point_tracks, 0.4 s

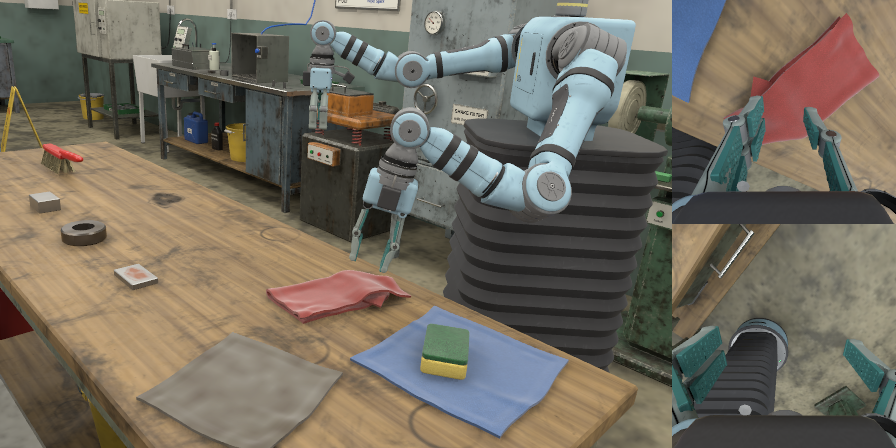R -44 -264 1537, -5 94 34, 4 -34 94, 120. L 61 54 1021, -26 91 32, -96 -28 4, 43. Camera 484, 5 -94 -34
0: (320.5, 77.1, 1.497)
1: (316.7, 128.4, 1.472)
2: (320.2, 119.1, 1.603)
10: (389.4, 190.0, 0.983)
11: (352.4, 248.3, 1.022)
12: (387.0, 258.6, 1.020)

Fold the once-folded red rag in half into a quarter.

0: (320.5, 77.1, 1.496)
1: (316.7, 128.4, 1.471)
2: (320.2, 119.0, 1.603)
10: (413.3, 189.8, 1.015)
11: (378.3, 249.4, 1.043)
12: (408.7, 252.3, 1.068)
